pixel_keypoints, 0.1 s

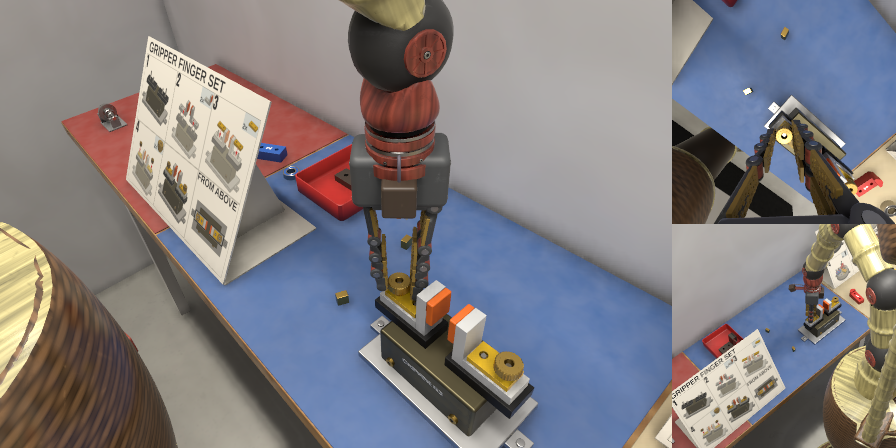R 75 60 552, 9 75 66, 99 1 -14, 26. Camera 554, -9 -75 -66

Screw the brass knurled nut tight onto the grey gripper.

R562456500549566509574583492
